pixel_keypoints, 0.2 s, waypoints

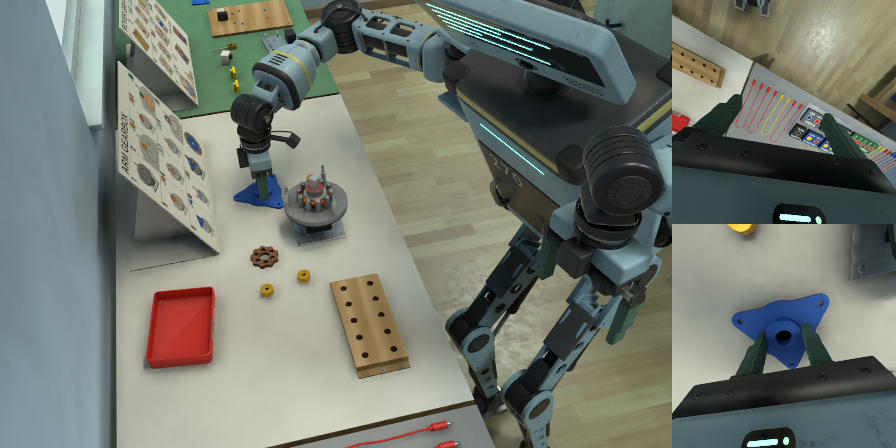R -174 -86 1630, 3 73 68, 23 66 -72, 47. L 304 95 863, 3 72 69, 49 59 -64, 110. Base. Camera 1894, -4 -72 -69

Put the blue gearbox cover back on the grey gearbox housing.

R420383500423433498428455502 B500500500
